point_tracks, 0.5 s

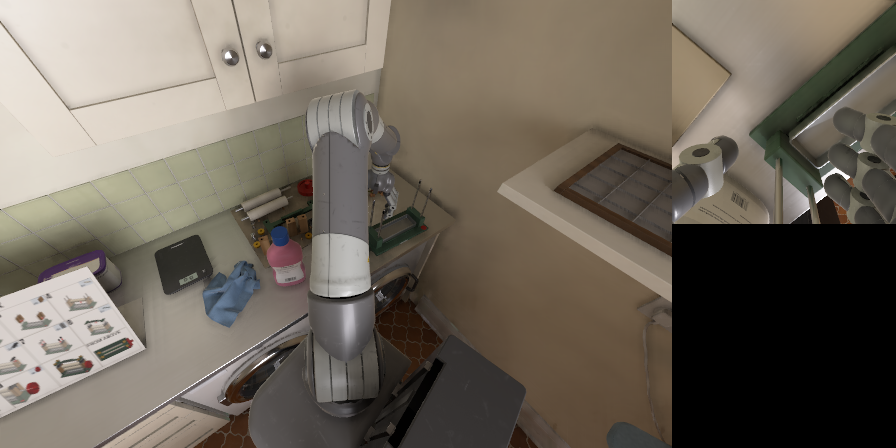R 149 -66 1016, 1 67 74, 96 19 -18, 71, tips 0 -49 175, 30 46 178, 0 46 178, -30 46 178. Base. Head -49 49. Camera 860, 0 -65 -76
0: (377.2, 181.3, 0.927)
1: (362.0, 203.8, 1.024)
2: (385.5, 208.1, 1.007)
3: (0.000, -0.049, 0.175)
4: (0.030, 0.046, 0.178)
5: (0.000, 0.046, 0.178)
6: (-0.030, 0.046, 0.178)
base: (0.000, 0.000, 0.000)
head: (-0.849, 0.860)

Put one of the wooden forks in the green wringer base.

0: (350.6, 176.4, 0.911)
1: (339.3, 205.7, 0.987)
2: (360.3, 197.5, 1.014)
3: (0.000, -0.049, 0.176)
4: (0.030, 0.047, 0.178)
5: (0.000, 0.047, 0.178)
6: (-0.030, 0.047, 0.178)
head: (-0.847, 0.861)
